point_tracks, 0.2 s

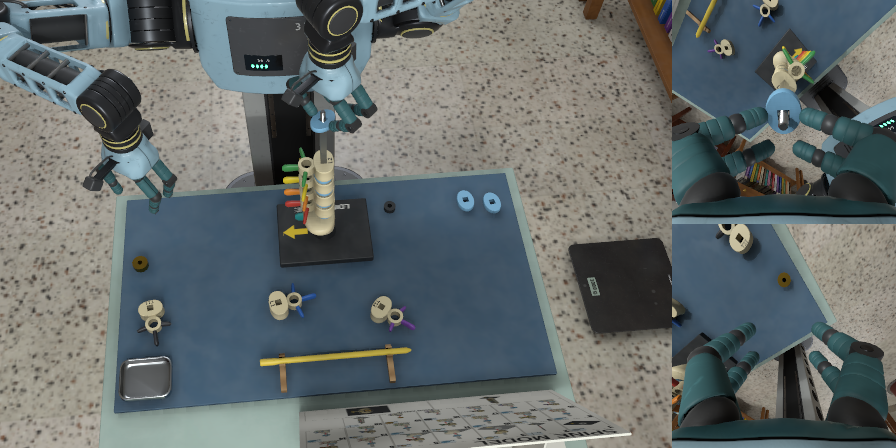R -321 -57 1258, -1 53 85, -86 -43 26, 57, tips 19 -37 131, 19 37 131, -19 37 131, -19 -37 131. L -7 -161 1153, 1 53 85, -75 -55 36, 27, tips 18 21 110, 19 -22 110, -19 -17 108, -19 17 107. Base. Camera 1219, 1 -53 -85
0: (124.4, 143.6, 1.156)
1: (159.7, 198.1, 1.248)
2: (122.5, 178.6, 1.268)
3: (0.019, -0.037, 0.131)
4: (0.019, 0.037, 0.131)
5: (-0.019, 0.037, 0.131)
6: (-0.019, -0.037, 0.131)
10: (329.2, 60.6, 1.052)
11: (318.8, 109.3, 1.162)
12: (341.8, 124.8, 1.145)
13: (0.018, 0.021, 0.110)
14: (0.019, -0.022, 0.110)
15: (-0.019, -0.017, 0.108)
16: (-0.019, 0.017, 0.107)
base: (0.000, 0.000, 0.000)

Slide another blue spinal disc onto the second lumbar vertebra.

0: (124.4, 143.7, 1.156)
1: (159.8, 198.3, 1.248)
2: (122.3, 178.6, 1.268)
5: (-0.019, 0.038, 0.131)
10: (329.2, 61.0, 1.052)
11: (318.3, 109.3, 1.162)
12: (342.3, 125.4, 1.145)
13: (0.018, 0.023, 0.110)
14: (0.019, -0.024, 0.110)
15: (-0.019, -0.019, 0.108)
16: (-0.019, 0.019, 0.107)
